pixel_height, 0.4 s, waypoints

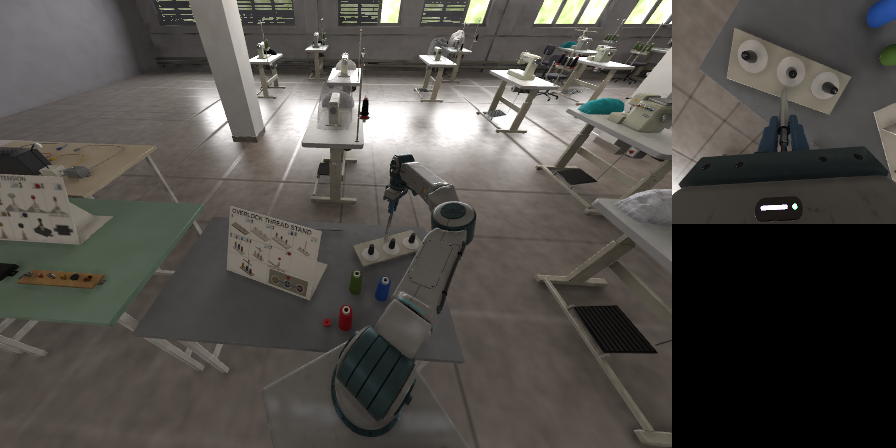R 249 645 756, 0 100 0, -72 0 -70, 15. Base. Head -27 44. Camera 867, 0 70 72, 100 0 0

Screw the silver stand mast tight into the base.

R391209223500500500512 B500500500 E500500
